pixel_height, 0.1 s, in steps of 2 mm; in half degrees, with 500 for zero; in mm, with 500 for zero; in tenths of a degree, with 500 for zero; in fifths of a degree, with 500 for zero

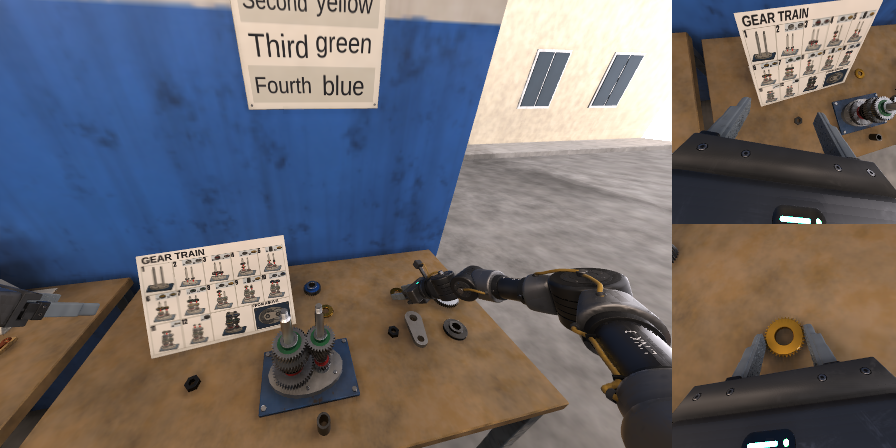R 244 654 612, -47 71 53, 75 0 66, 54. L -493 334 284, 15 77 63, 97 0 -22, 88. Base. Head -11 30. Camera 1450, 0 50 87, 100 0 0

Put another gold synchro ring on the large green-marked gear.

R399291398500500500482 L067303558500500500500 B500500500
